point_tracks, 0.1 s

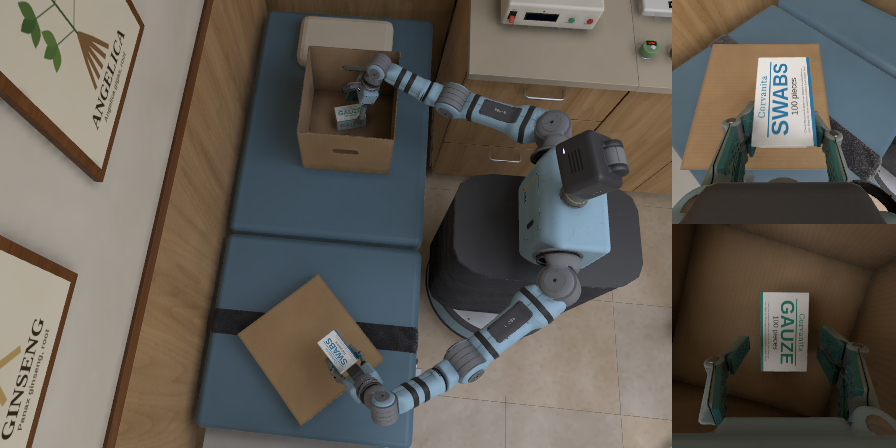R 63 -384 1781, -28 37 89, -18 -93 33, 85. L 18 363 1425, -40 -28 87, 79 -58 18, 59. Camera 2211, -2 -33 -94
0: (365.7, 87.9, 1.675)
1: (356.8, 122.6, 1.764)
2: (350.9, 95.8, 1.799)
10: (361.7, 381.6, 1.321)
11: (353.4, 348.5, 1.433)
12: (330.1, 366.9, 1.418)

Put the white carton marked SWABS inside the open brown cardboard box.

0: (364.3, 83.2, 1.653)
1: (353.4, 118.1, 1.742)
2: (346.7, 90.6, 1.773)
10: (359.4, 375.3, 1.323)
11: (351.8, 342.5, 1.435)
12: (328.5, 358.9, 1.420)
